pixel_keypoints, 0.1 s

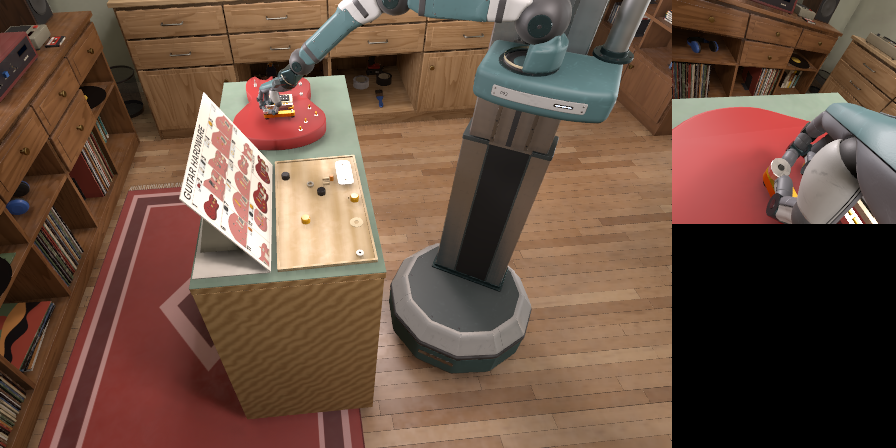R -230 -368 1486, -19 82 55, -70 -50 51, 2, tips 14 34 105, 18 58 107, 7 45 63. Base. Camera 1728, -2 -69 -72

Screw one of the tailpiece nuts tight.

R437282501432336501430334497t506514493i503487492m500500500 B500500500
